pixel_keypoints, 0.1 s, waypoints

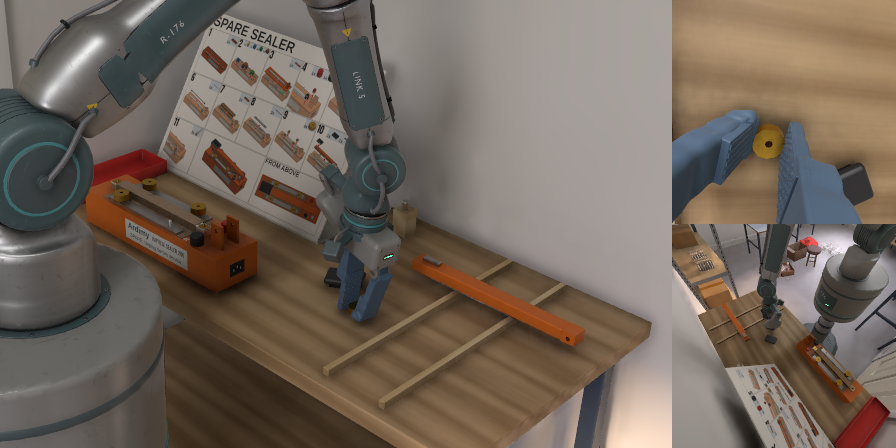R 22 115 1656, -12 81 57, -59 -52 62, 22. Base. Camera 895, 4 -88 -47

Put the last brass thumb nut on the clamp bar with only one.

R506447483502558485488539483 B500500500
